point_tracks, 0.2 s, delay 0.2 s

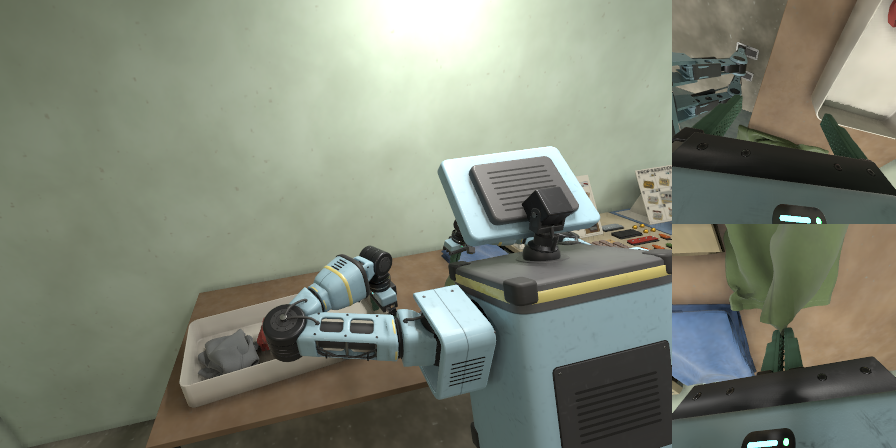R 495 163 1360, 1 83 56, -92 22 -31, 4. L 147 285 982, 19 88 43, -35 -35 87, 110. Base. Camera 906, -9 -91 -40
0: (458.6, 238.9, 1.292)
1: (455.1, 261.0, 1.363)
2: (450.5, 262.5, 1.356)
10: (378.5, 285.1, 0.930)
11: (373.9, 304.8, 1.038)
12: (394.5, 330.5, 0.925)
base: (0.000, 0.000, 0.000)

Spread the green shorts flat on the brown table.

0: (463.7, 248.0, 1.337)
1: (461.4, 269.9, 1.402)
2: (457.2, 271.1, 1.397)
10: (378.4, 285.1, 0.931)
11: (373.9, 304.8, 1.038)
12: (394.5, 330.6, 0.925)
